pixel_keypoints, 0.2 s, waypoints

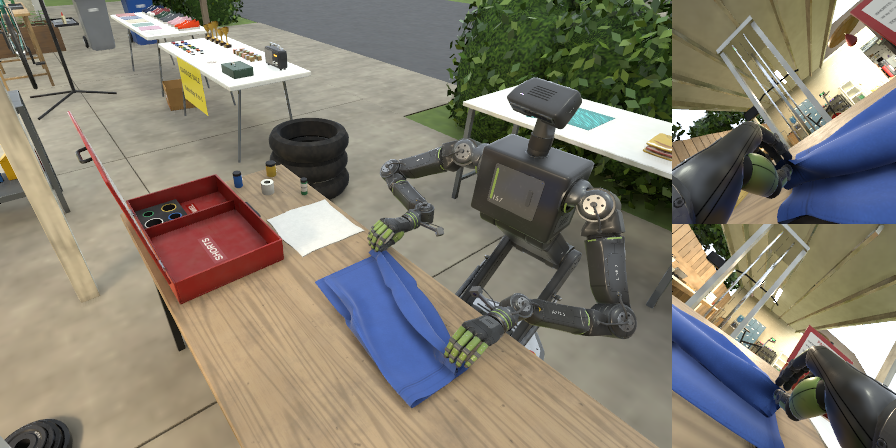R 139 81 1334, -63 78 1, -51 -41 -76, 5, tips 17 40 123, 21 60 126, 5 61 126, -14 60 122, -30 63 111. L 283 322 998, -63 78 1, 51 40 76, 5, tips 14 -42 121, 22 -61 125, 4 -64 125, -13 -61 122, -29 -63 110. Base. Camera 890, 0 -81 -58

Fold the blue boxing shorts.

R565493500546541511537530489t498475501i500518498m499514498r501515499l502513499 L645638500618698516610692484t502529503i499484500m501488500r500490499l501490499 B500500500
